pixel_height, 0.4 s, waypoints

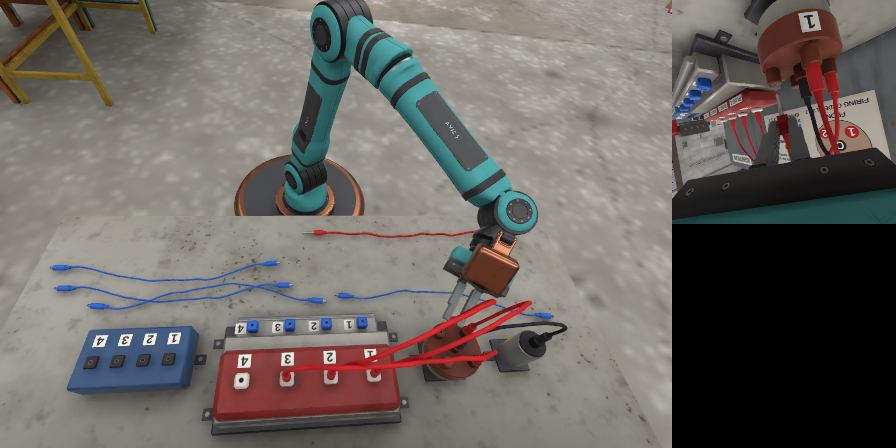R 262 554 204, -48 40 -78, 85 1 -53, 14. Base. Camera 720, 6 81 59, 100 -8 0

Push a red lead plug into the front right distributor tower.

R452317162500500499487 B500500500
